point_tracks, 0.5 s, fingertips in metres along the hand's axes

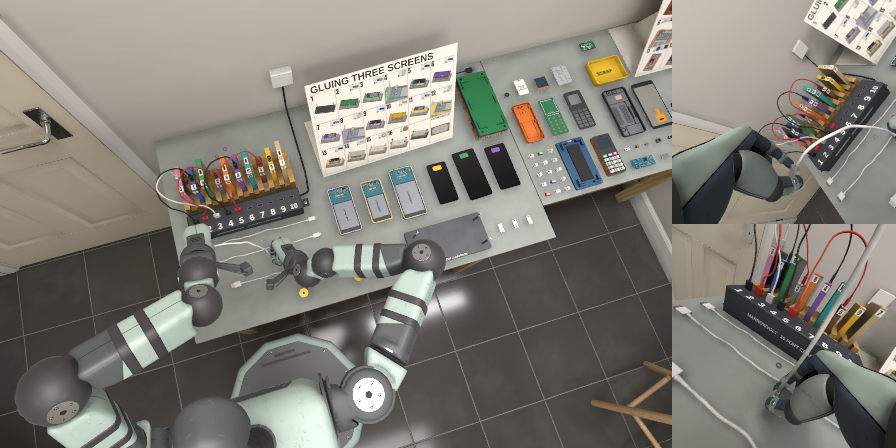R -174 92 1240, -38 35 86, -30 -92 24, 2, tips 13 28 104, 13 48 105, 5 37 56, -8 34 50. L -282 50 968, -16 29 94, 28 93 -24, 5, tips 11 -26 105, 13 -50 105, 5 -38 52, -8 -36 47. Base. Camera 1253, 2 -26 -96
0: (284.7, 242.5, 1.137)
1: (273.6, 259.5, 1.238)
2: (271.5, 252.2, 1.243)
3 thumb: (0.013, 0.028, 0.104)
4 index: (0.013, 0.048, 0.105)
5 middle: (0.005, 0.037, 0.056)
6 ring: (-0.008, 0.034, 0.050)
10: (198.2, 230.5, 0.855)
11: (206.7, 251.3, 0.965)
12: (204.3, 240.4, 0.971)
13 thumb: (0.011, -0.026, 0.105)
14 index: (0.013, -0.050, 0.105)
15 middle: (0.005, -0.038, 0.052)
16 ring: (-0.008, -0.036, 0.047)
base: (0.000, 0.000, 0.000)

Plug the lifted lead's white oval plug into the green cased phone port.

0: (284.3, 238.9, 1.114)
1: (273.0, 256.1, 1.215)
2: (271.0, 249.3, 1.220)
3 thumb: (0.014, 0.037, 0.102)
4 index: (0.015, 0.039, 0.102)
5 middle: (0.005, 0.038, 0.053)
6 ring: (-0.008, 0.035, 0.048)
10: (188.8, 234.1, 0.857)
11: (203.1, 250.6, 0.971)
12: (200.3, 242.2, 0.975)
13 thumb: (0.013, -0.037, 0.102)
14 index: (0.014, -0.041, 0.102)
